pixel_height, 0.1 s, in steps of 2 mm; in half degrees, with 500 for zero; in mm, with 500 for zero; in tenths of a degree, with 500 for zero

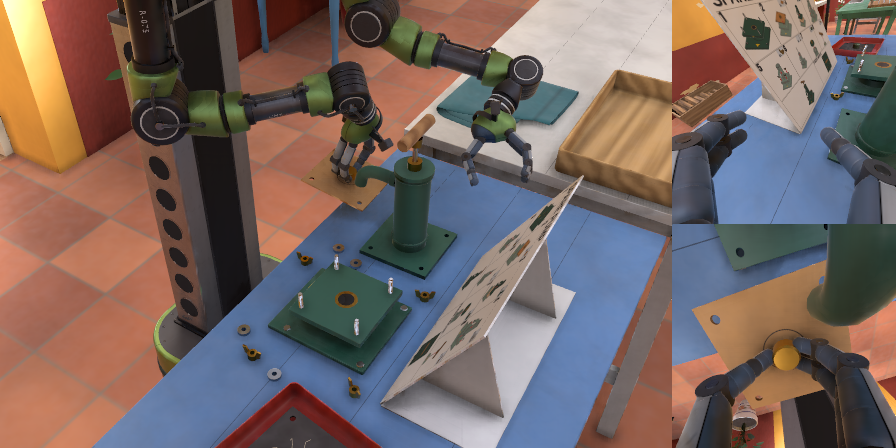R 18 874 1213, -19 98 2, -67 -12 -73, 18, tips 0 -18 144, 12 18 147, -12 18 146. L 313 833 1132, 0 43 -90, -97 21 10, 81, tips 0 49 145, 12 -49 146, -12 -48 147. Base. Camera 1737, -1 64 76, 100 1 0

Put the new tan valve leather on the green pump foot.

R331178435497501500485t500523488i500478491m500480492 L498175452500500500501t500499500i500500500m500500499 B500500500
